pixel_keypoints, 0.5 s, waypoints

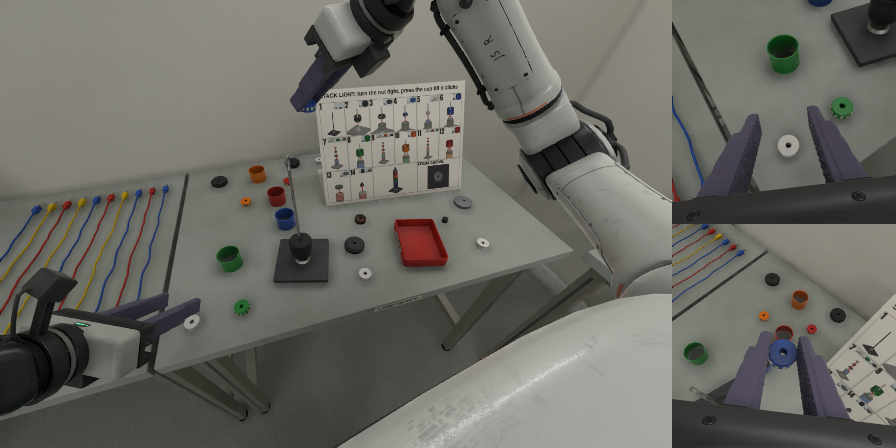R -50 -215 438, -55 17 82, 63 -56 54, 28. L -276 139 444, 12 0 99, 99 12 -12, 50. Base. Head -25 46. Camera 496, 0 -70 -72

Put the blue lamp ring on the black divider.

R494296337438378364457362369 L272662500360622500323613500
